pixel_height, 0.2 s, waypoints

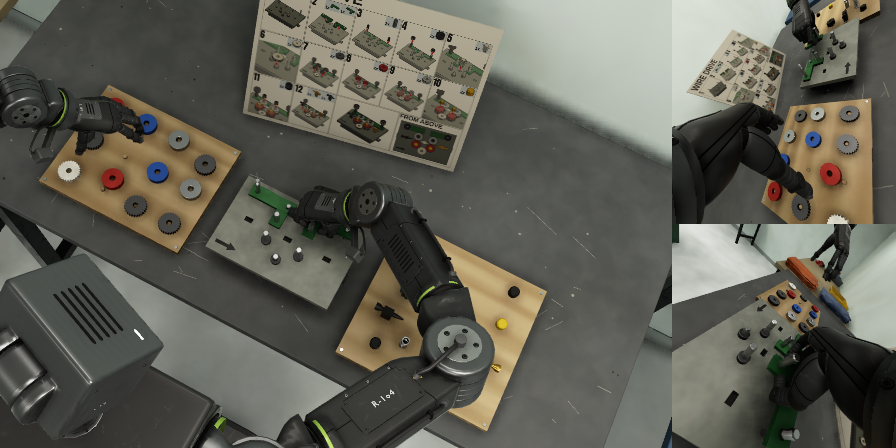R 61 1328 502, -6 100 -3, -91 -4 42, 10, tips 14 24 90, 15 54 91, 5 38 53, -8 36 47, -18 35 43. L -282 1252 614, 0 100 0, -95 0 -30, 81, tips 13 10 103, 18 -89 104, 3 -90 105, -11 -90 102, -24 -88 86. Base. Camera 1396, 7 93 36, 100 -8 0

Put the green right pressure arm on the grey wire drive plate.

R310228061500500500490t500511495i502489494r500500500l501499501 L108142144t500500500i500500500m500500500l500500500 B500500500
